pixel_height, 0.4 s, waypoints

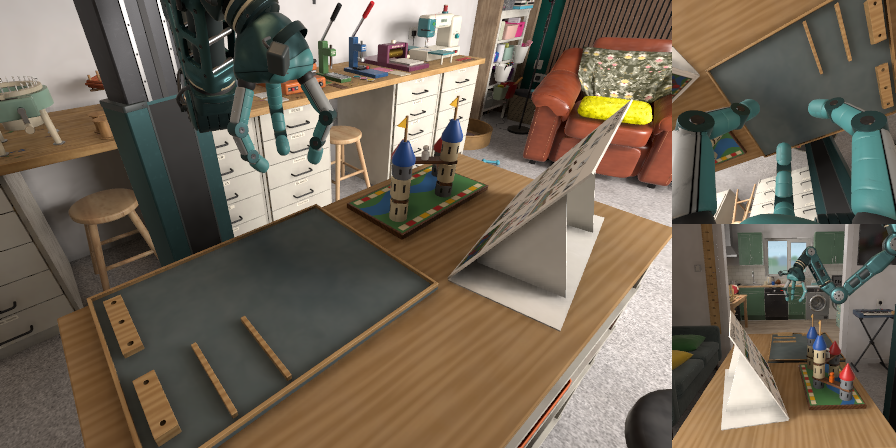R -70 189 457, 7 99 -9, -96 9 28, 60, tips 0 -38 153, 33 19 152, -33 19 152. Base. Camera 470, -1 56 83, 100 2 0

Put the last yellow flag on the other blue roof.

R278161270510503507500t500500500i500500500m500500500
